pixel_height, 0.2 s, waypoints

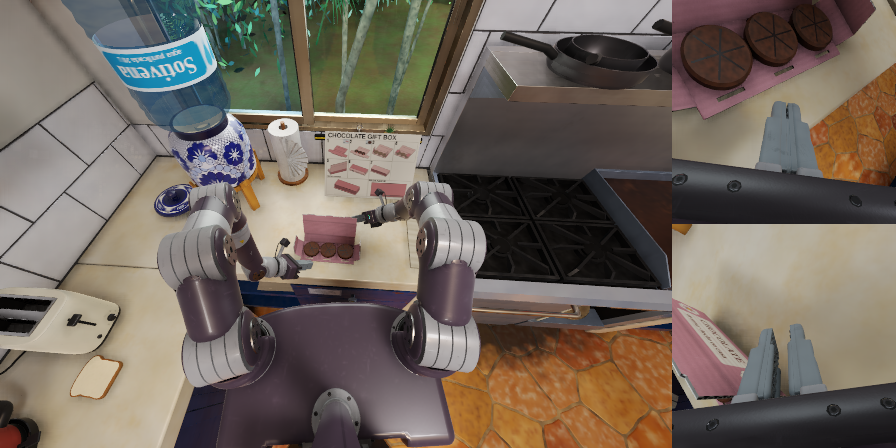R 86 792 548, -69 66 29, 69 48 55, 14. L -106 810 345, 67 66 34, 65 -31 -69, 0. Base. Camera 864, 0 83 55, 100 0 0

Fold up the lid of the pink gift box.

R356216081479525510512 L293262060477475487508 B500500500
